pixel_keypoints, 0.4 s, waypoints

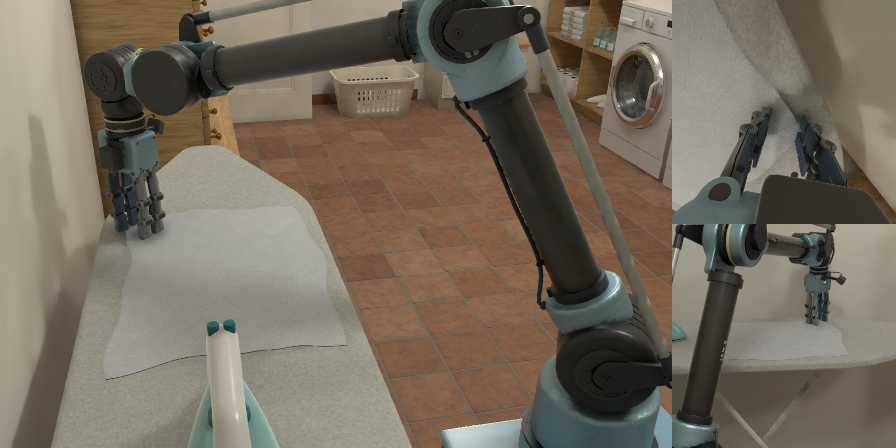R -336 -7 1180, 0 90 44, -84 -24 48, 44. Camera 1409, 0 -90 -44

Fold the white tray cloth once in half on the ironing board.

R299398496319502499298492494
